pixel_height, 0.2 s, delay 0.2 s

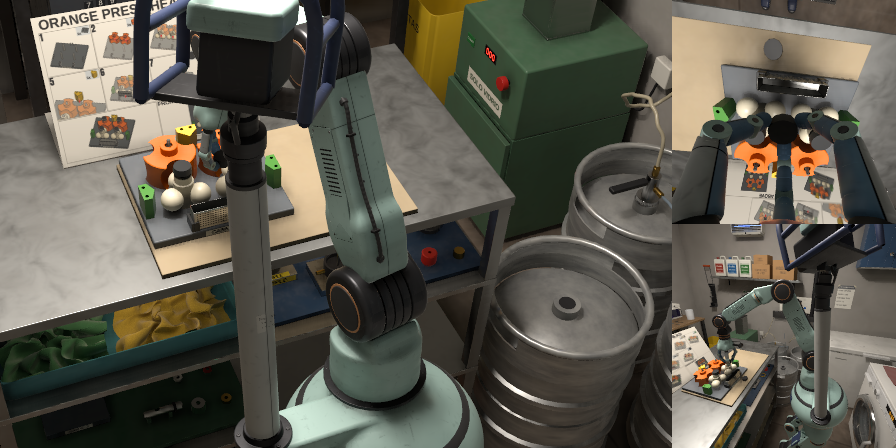R -152 1287 1529, 0 100 0, -100 0 0, 31, tips 0 -25 146, 20 11 147, -19 12 146. Base. Camera 1444, 3 69 73, 100 -4 0

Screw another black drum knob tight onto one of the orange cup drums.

R221139158500424500485t500510496i487491494m511494495
